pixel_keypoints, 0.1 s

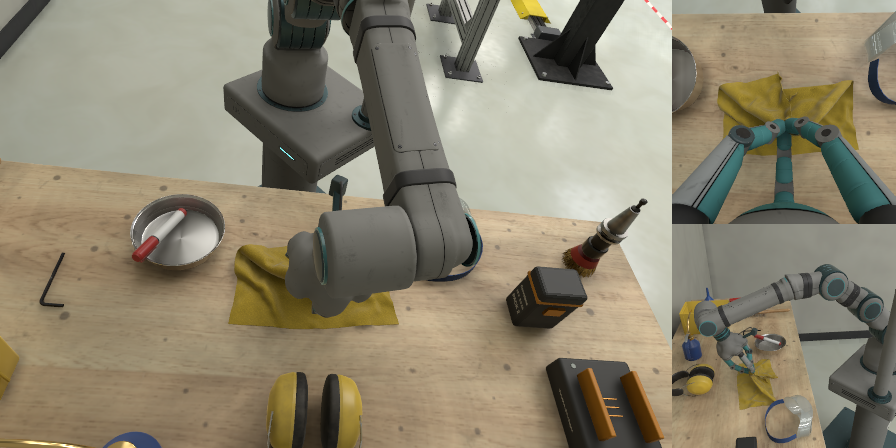R -28 78 680, -18 19 97, 82 57 4, 0, tips 0 -7 179, 9 5 180, -9 6 179. Camera 654, 15 -61 -78

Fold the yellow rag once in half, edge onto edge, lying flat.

R493569521468581513493605511t500525482i468482473m531481474
